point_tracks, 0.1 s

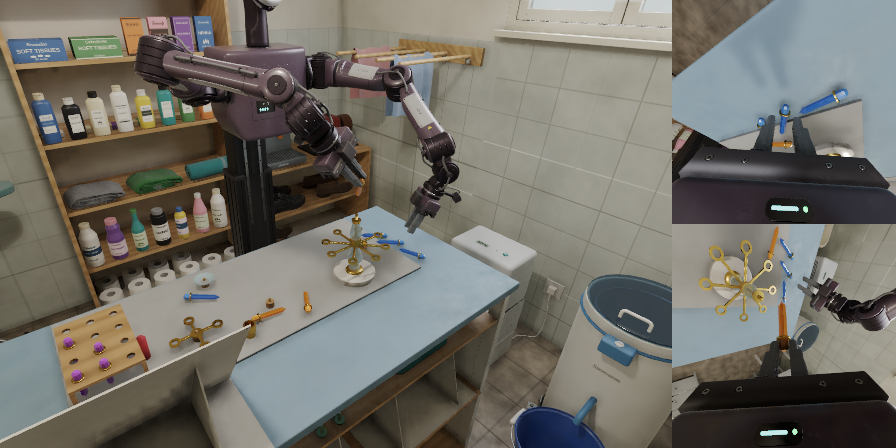R 54 -109 965, 57 54 62, 44 -84 33, 14. L 236 9 1278, -42 81 41, 9 49 -87, 24. Base. Camera 1521, 1 -87 -49
0: (328.5, 144.4, 0.892)
1: (354.7, 183.2, 0.960)
2: (360.6, 172.0, 0.971)
10: (429.0, 194.2, 1.229)
11: (411.0, 229.4, 1.259)
12: (407.6, 222.4, 1.298)
base: (0.000, 0.000, 0.000)

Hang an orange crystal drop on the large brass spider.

0: (341.5, 149.0, 0.874)
1: (368.8, 184.8, 0.947)
2: (369.0, 176.3, 0.962)
10: (428.9, 194.3, 1.229)
11: (411.0, 229.5, 1.259)
12: (407.6, 222.5, 1.298)
